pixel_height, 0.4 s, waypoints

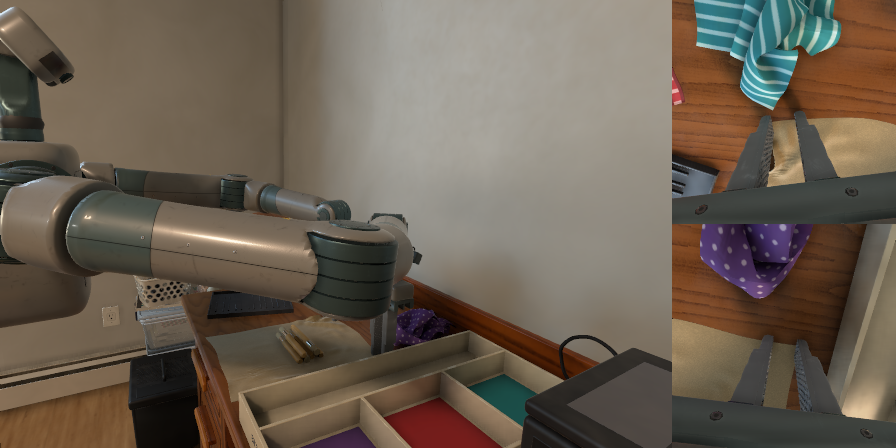R 103 409 748, 0 100 0, 47 0 -88, 26. L -4 409 943, 0 100 0, 69 0 -72, 27. Base. Camera 423, 0 18 98, 100 -2 0

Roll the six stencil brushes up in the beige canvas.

R380351012500501500498 L331313011500500501497
